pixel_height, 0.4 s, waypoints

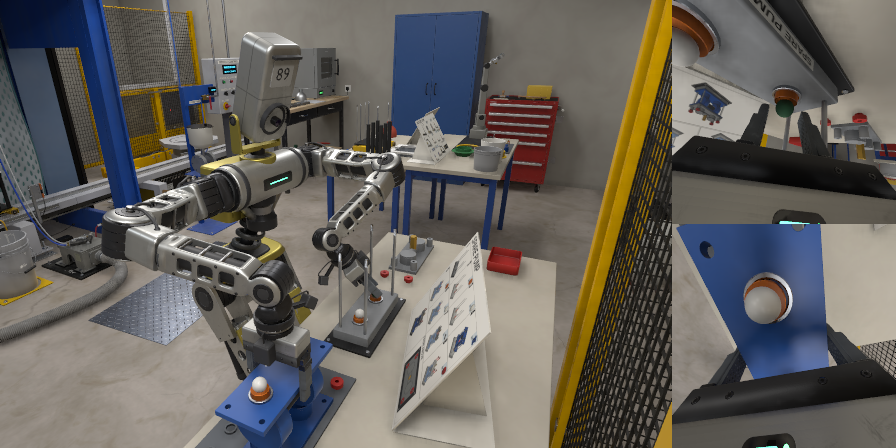R -108 560 594, 0 100 0, 89 0 -45, 96. L 102 622 1020, 63 77 10, -15 0 99, 42. Base. Camera 696, 0 39 92, 100 1 0

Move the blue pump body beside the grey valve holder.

R278380140500500500490 L374289068500500500500 B500500500
